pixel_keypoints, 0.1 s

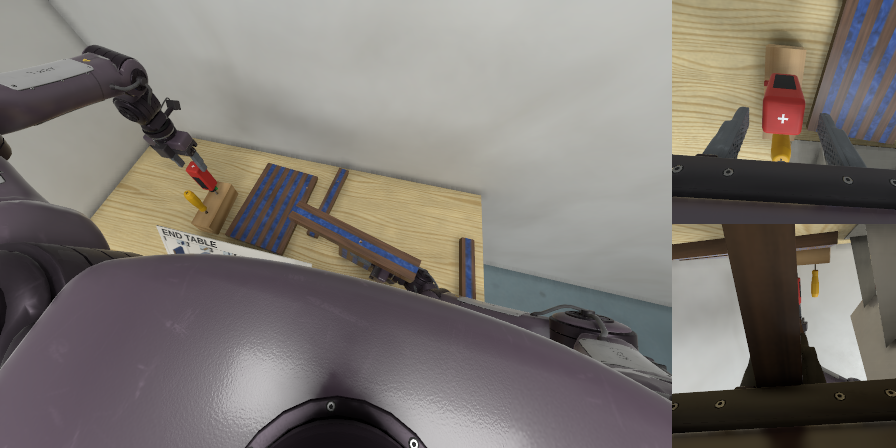R 64 82 712, -87 -44 20, -49 79 -38, 22. L -453 -186 702, 1 43 90, 97 20 -10, 68. Base. Camera 789, 0 -43 -90

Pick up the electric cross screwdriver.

R554564501520533496517541507 L335376540372421534348415534 B500500500
